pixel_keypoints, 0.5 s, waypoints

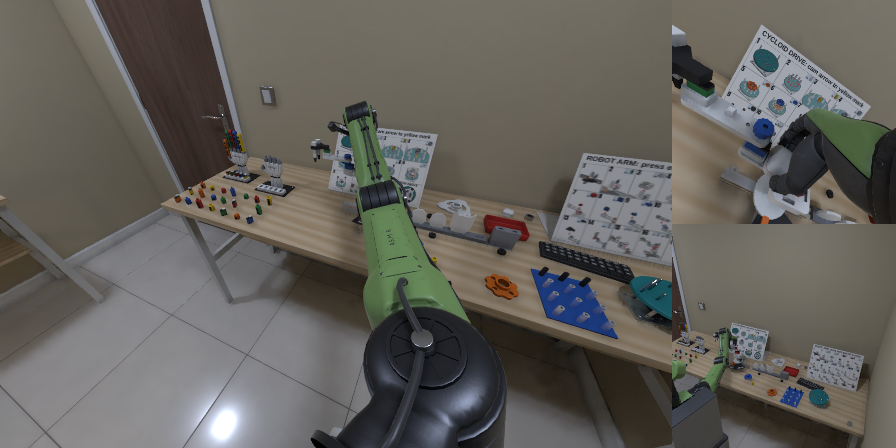R 90 -197 809, -2 79 61, 45 -54 72, 39, tips 15 18 124, 24 73 125, 7 73 125, -10 43 56. Base. Head -55 38. Camera 533, 0 -79 -61

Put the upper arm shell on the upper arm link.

R527368503522423510526416497t501512498i499495499m499494498r500500500 B500500500 E501500
